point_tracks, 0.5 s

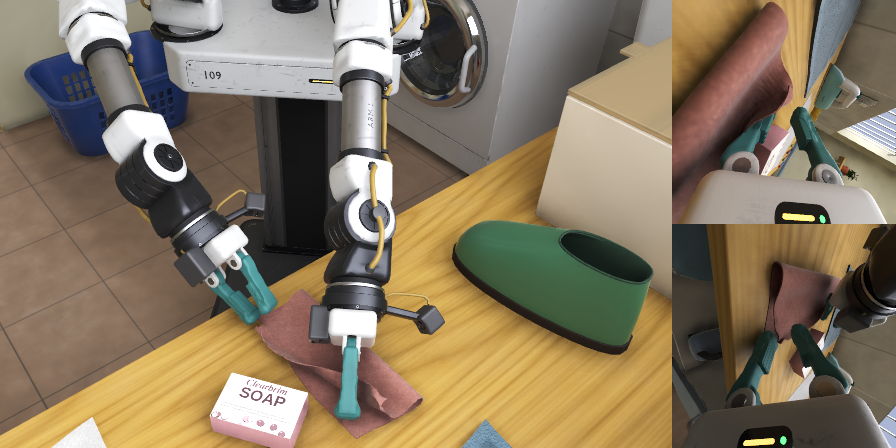R -92 95 768, 61 79 5, 63 -46 -62, 16. L 12 182 669, -7 95 -32, -3 -32 -95, 16. Camera 1467, 1 -75 -66
0: (190.7, 223.5, 0.762)
1: (246.9, 311.0, 0.779)
2: (264.2, 299.1, 0.756)
10: (354.5, 287.6, 0.707)
11: (346.7, 402.6, 0.652)
12: (347.2, 404.7, 0.686)

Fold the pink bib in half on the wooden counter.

0: (179.4, 223.0, 0.751)
1: (236.6, 311.7, 0.767)
2: (253.8, 299.7, 0.745)
10: (343.8, 286.9, 0.696)
11: (334.9, 403.7, 0.641)
12: (336.3, 405.9, 0.675)
